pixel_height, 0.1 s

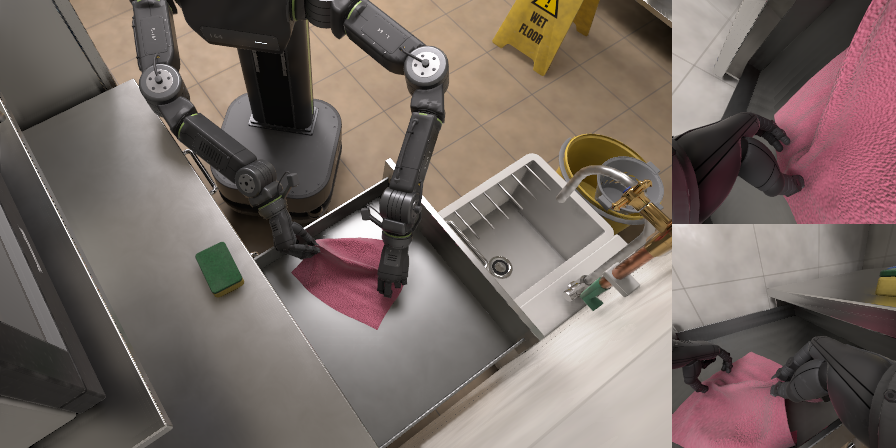R -49 1064 447, 74 66 -14, -16 -3 -99, 0, tips 13 32 106, 19 41 105, 7 41 107, -8 36 47, -18 35 43. L 121 1124 397, 15 99 -7, 26 2 96, 42, tips 13 -12 104, 20 -67 105, 5 -66 105, -8 -34 55, -18 -33 50. Camera 1141, 0 90 43, 100 0 0

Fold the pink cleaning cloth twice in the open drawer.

R313248077t501521492i498492496m497489494r500499500l500499500 L388280014500500500499t500500500i500500500m500500500r500500501l500500500
